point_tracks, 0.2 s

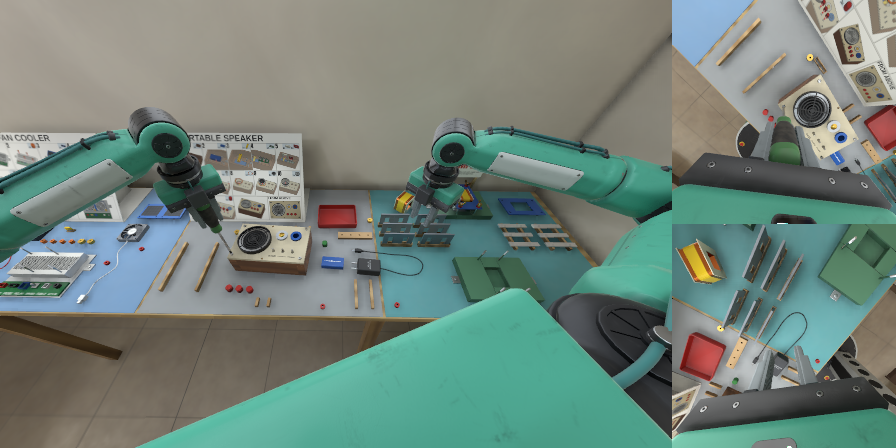R 222 -17 583, 0 66 75, 64 58 -51, 30. L -298 -13 531, -3 64 77, 77 -47 43, 29. Base. Head -20 49. Camera 616, 0 -66 -75
0: (436.0, 179.0, 0.493)
1: (412.5, 211.1, 0.596)
2: (428.5, 221.8, 0.571)
10: (185.0, 177.2, 0.439)
11: (219.6, 213.0, 0.541)
12: (198.8, 222.5, 0.520)
base: (0.000, 0.000, 0.000)
head: (-0.351, 0.849)

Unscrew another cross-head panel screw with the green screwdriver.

0: (435.8, 179.1, 0.494)
1: (412.4, 211.1, 0.596)
2: (428.4, 221.9, 0.571)
10: (184.8, 178.5, 0.441)
11: (212.0, 216.1, 0.538)
12: (206.0, 221.9, 0.526)
head: (-0.352, 0.849)
